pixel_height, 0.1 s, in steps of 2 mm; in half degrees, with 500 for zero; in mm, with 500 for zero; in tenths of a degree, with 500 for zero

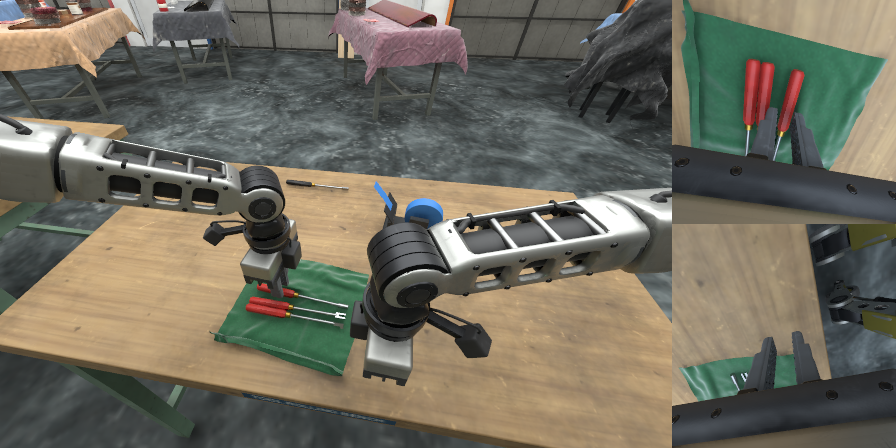R 63 412 165, 0 100 0, -20 0 -98, 20. L -104 440 308, 0 100 -1, 25 0 97, 17. Base. Camera 1323, 0 68 73, 100 0 0

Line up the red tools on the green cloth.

R380358456500500500500 L279285439 B500500500
